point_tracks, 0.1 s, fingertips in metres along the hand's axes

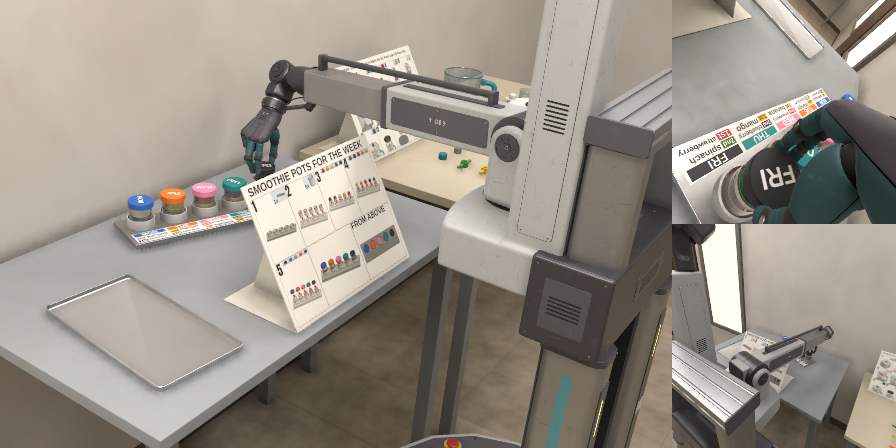R -183 -148 2131, -7 90 44, -52 34 -78, 52, tips 16 13 122, 24 80 123, 7 79 123, -8 29 64, -17 31 57. Base. Camera 914, 6 -90 -44
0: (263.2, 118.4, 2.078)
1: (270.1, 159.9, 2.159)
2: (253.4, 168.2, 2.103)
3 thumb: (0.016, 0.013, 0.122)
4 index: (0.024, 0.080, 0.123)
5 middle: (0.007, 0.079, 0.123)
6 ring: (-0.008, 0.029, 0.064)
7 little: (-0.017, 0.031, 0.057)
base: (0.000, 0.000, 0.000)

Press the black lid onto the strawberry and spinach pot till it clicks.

0: (263.2, 119.9, 2.079)
1: (268.4, 162.1, 2.154)
2: (255.1, 168.7, 2.110)
3 thumb: (0.017, 0.035, 0.117)
4 index: (0.023, 0.067, 0.122)
5 middle: (0.006, 0.067, 0.120)
6 ring: (-0.008, 0.029, 0.063)
7 little: (-0.016, 0.031, 0.058)
